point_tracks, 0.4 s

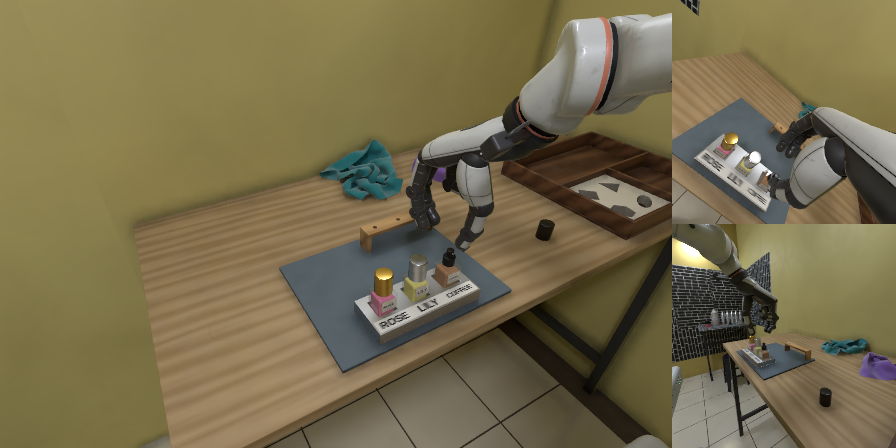R 168 5 608, 4 81 58, -55 -47 69, 49, tips 21 31 177, 34 101 178, 9 101 178, -14 57 93, -30 55 85. Camera 513, -3 -82 -58
0: (455.2, 155.0, 0.539)
1: (461.5, 237.3, 0.585)
2: (428.3, 216.0, 0.632)
3: (0.021, 0.031, 0.177)
4: (0.034, 0.101, 0.178)
5: (0.009, 0.101, 0.178)
6: (-0.014, 0.057, 0.093)
7: (-0.030, 0.055, 0.085)

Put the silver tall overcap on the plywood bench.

0: (430.4, 173.9, 0.531)
1: (437.7, 255.6, 0.577)
2: (406.7, 233.2, 0.624)
3: (0.021, 0.032, 0.177)
4: (0.034, 0.100, 0.178)
5: (0.009, 0.100, 0.178)
